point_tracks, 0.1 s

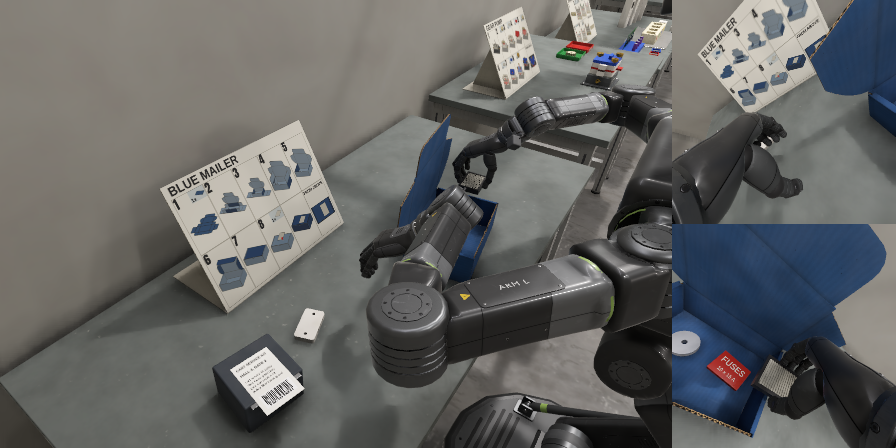R 357 -114 1222, -1 80 60, -87 -30 38, 49, tips 15 14 125, 21 78 125, 4 78 126, -12 78 121, -28 74 109. L 116 99 960, 0 80 59, 89 27 -37, 69, tips 15 -5 124, 21 -89 125, 4 -89 125, -13 -89 122, -28 -91 109. Base. Camera 1550, 1 -80 -60
0: (480.4, 137.7, 1.150)
1: (484.6, 183.0, 1.209)
2: (458.7, 176.2, 1.235)
3: (0.015, 0.014, 0.125)
4: (0.021, 0.078, 0.125)
5: (0.004, 0.078, 0.126)
6: (-0.012, 0.078, 0.121)
7: (-0.028, 0.074, 0.109)
10: (396.2, 224.4, 0.888)
11: (412.2, 278.2, 0.943)
12: (371.7, 264.8, 0.976)
13: (0.015, -0.005, 0.124)
14: (0.021, -0.089, 0.125)
15: (0.004, -0.089, 0.125)
16: (-0.013, -0.089, 0.122)
17: (-0.028, -0.091, 0.109)
base: (0.000, 0.000, 0.000)

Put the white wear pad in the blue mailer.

0: (475.9, 143.8, 1.136)
1: (477.5, 188.5, 1.197)
2: (457.0, 183.2, 1.217)
3: (0.016, 0.036, 0.122)
4: (0.021, 0.065, 0.123)
5: (0.003, 0.073, 0.124)
6: (-0.012, 0.075, 0.121)
10: (372.4, 230.3, 0.883)
11: (390.4, 283.4, 0.939)
12: (349.6, 271.0, 0.969)
